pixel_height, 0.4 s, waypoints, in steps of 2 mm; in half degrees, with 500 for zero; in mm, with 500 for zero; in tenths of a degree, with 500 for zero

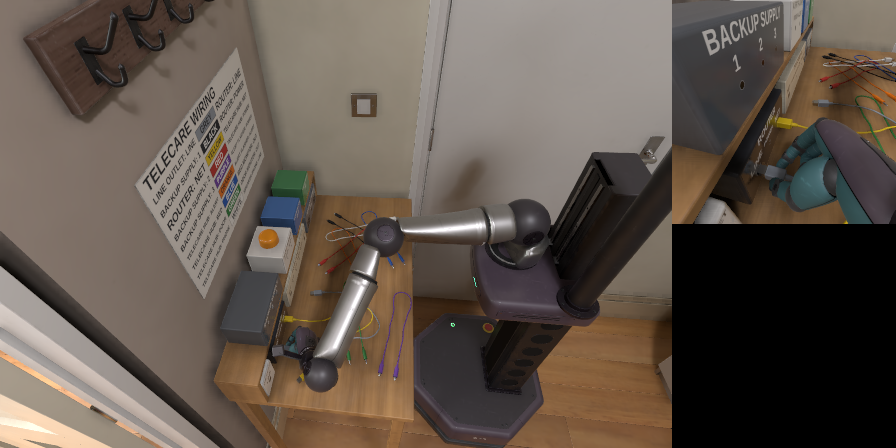R -199 1002 463, -58 81 11, 18 -1 98, 4, tips 15 33 124, 16 59 125, 7 45 63, -10 43 56, -22 42 51. Base. Camera 1845, -5 73 68, 100 6 0

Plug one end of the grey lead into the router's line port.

R286346422500500500496t501509497i502491497m500500500r500500500l500500500 B500500500
